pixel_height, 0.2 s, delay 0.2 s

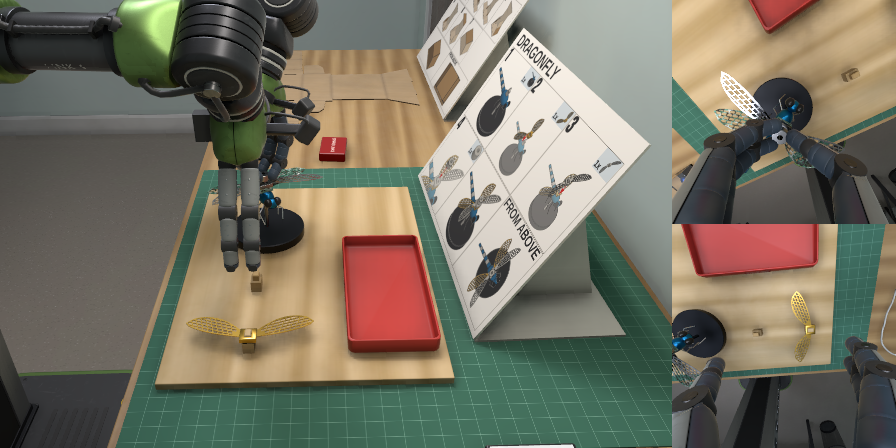R -102 386 605, 0 100 0, 3 0 -100, 126, tips 0 -75 146, 12 74 147, -12 74 147. L -108 426 791, -1 100 1, -56 0 -83, 5, tips 0 11 143, 12 -11 145, -12 -13 145. Base. Camera 544, 0 54 84, 100 0 0

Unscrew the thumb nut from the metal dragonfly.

R247218158 L261171119499462500495t500478487i500515492m500521490 B500500500
